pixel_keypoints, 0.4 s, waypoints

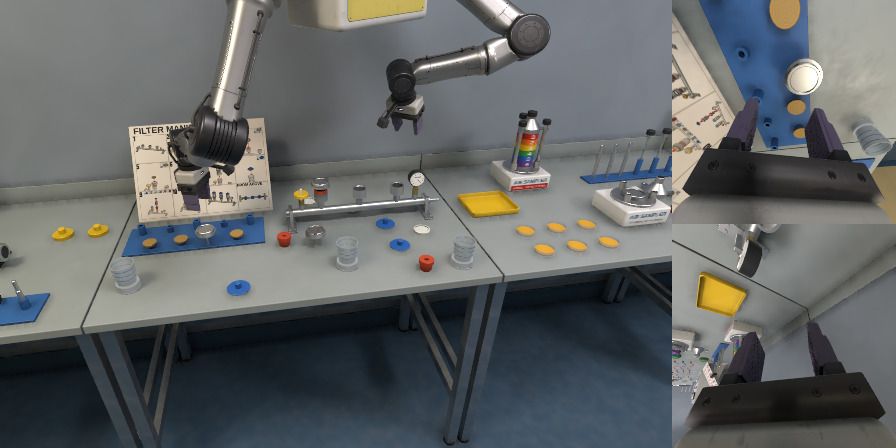R 215 -292 1337, 24 59 77, -83 -28 48, 53. L -387 -67 1262, 2 86 52, -18 51 -84, 58. Base. Camera 732, -1 -85 -52

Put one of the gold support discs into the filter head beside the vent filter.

R566304500 L308436493310505493324484493 B500500500
